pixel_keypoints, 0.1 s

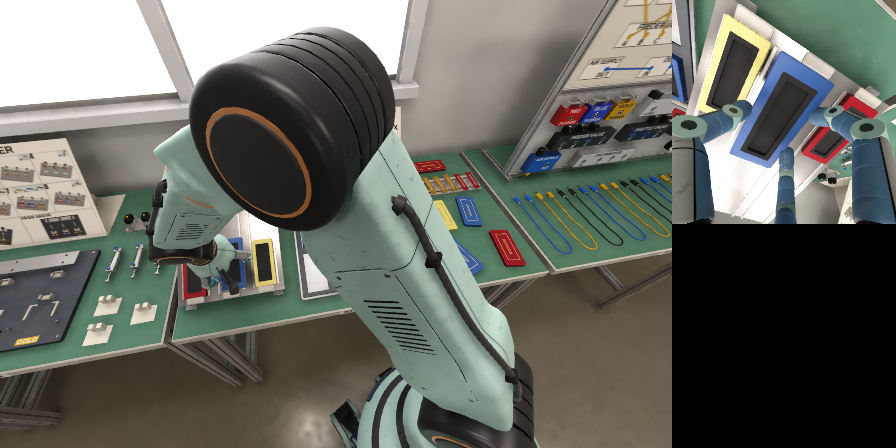R -269 97 666, -7 30 95, -98 15 -12, 61, tips 0 -45 147, 29 21 146, -29 20 146. Base. Head -34 51. Camera 1525, 0 -63 -77

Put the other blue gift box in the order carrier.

R392528516421546508394552511t500510498i499494499m501494499 B500500500
